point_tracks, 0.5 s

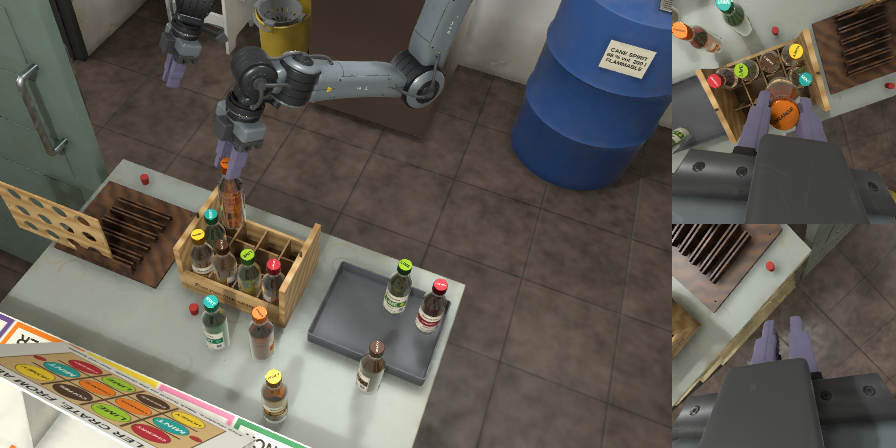R -391 -344 1489, -40 70 59, -52 -70 49, 15. L -208 -111 1205, -32 72 61, -62 -65 44, 29. Base. Camera 2134, 6 -60 -80
0: (183.4, 33.7, 1.418)
1: (173.3, 82.6, 1.480)
2: (167.6, 74.0, 1.497)
10: (241.3, 113.7, 1.132)
11: (220.3, 157.8, 1.216)
12: (234.0, 173.2, 1.194)
base: (0.000, 0.000, 0.000)

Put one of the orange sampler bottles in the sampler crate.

0: (183.4, 33.8, 1.418)
1: (173.5, 82.7, 1.480)
2: (167.7, 74.1, 1.497)
10: (242.5, 122.5, 1.149)
11: (223.1, 167.1, 1.231)
12: (233.5, 178.9, 1.215)
